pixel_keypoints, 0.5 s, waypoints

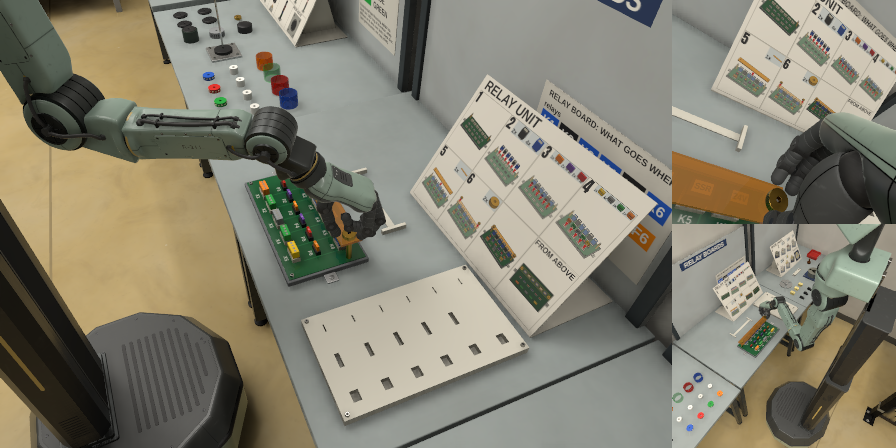R 23 9 971, 0 71 70, 100 -6 5, 27, tips 19 33 148, 31 79 149, 8 79 149, -14 48 80. Base. Camera 784, -1 -71 -71

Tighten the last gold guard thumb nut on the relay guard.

R512434498501517488522497510t500500500i500499500m500500500r500500499
